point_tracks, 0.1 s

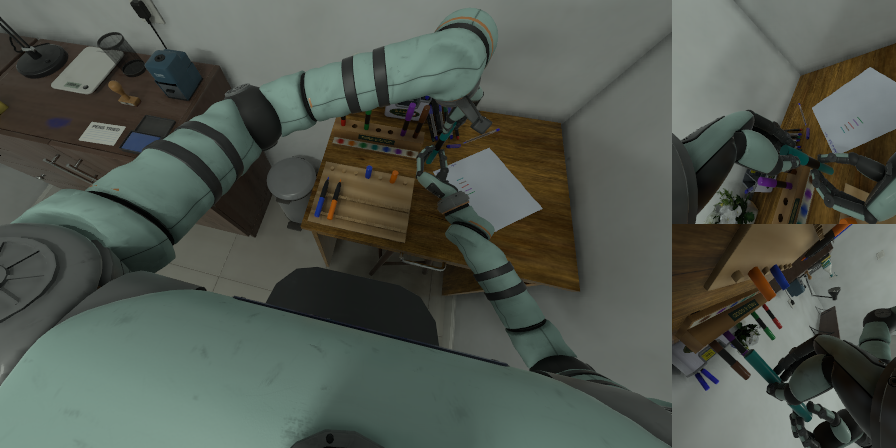R 234 -169 531, 24 -96 17, -97 -23 5, 12, tips 13 25 104, 18 49 105, 4 50 105. L 235 -201 459, 4 32 95, -75 63 -18, 10, tips 13 -29 105, 20 -51 106, 5 -52 106. Base. Camera 578, -3 -35 -94
0: (425.3, 199.0, 0.510)
1: (440.4, 153.0, 0.530)
2: (427.1, 150.1, 0.532)
3: (0.013, 0.025, 0.104)
4: (0.018, 0.049, 0.105)
5: (0.004, 0.050, 0.105)
10: (484.1, 67.6, 0.346)
11: (444.8, 128.9, 0.457)
12: (454.3, 120.9, 0.462)
13: (0.013, -0.029, 0.105)
14: (0.020, -0.051, 0.106)
15: (0.005, -0.052, 0.106)
base: (0.000, 0.000, 0.000)

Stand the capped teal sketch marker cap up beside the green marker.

0: (424.9, 199.5, 0.510)
1: (440.8, 153.6, 0.530)
2: (426.1, 150.4, 0.532)
3: (0.014, 0.023, 0.104)
4: (0.018, 0.051, 0.105)
5: (0.004, 0.052, 0.105)
10: (484.2, 67.4, 0.345)
11: (446.4, 127.4, 0.457)
12: (452.8, 122.0, 0.461)
13: (0.013, -0.035, 0.104)
14: (0.019, -0.048, 0.104)
15: (0.005, -0.048, 0.105)
